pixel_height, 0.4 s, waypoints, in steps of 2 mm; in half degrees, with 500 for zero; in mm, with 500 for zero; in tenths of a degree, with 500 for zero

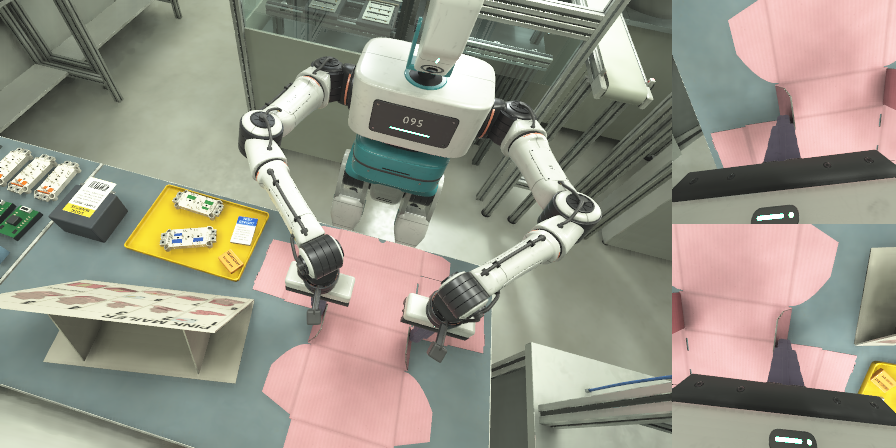R 22 781 267, 2 100 0, -97 2 26, 0. L 241 781 208, -3 100 1, -97 -3 25, 0. Base. Camera 1701, 7 84 54, 100 -8 0

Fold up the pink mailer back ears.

R331316441496500488501 L397335441503500512501 B500500500
